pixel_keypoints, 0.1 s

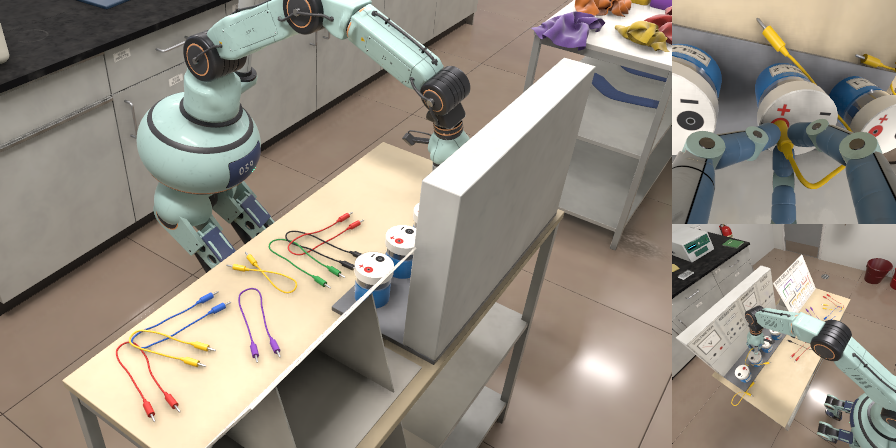R 258 -89 1534, 18 68 71, 78 -54 31, 7, tips 0 -12 145, 10 6 145, -9 5 144. Base. Camera 984, 2 -79 -61

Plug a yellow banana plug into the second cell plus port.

R612374498612440499619432498t500517490i478487484m521489485 B500500500
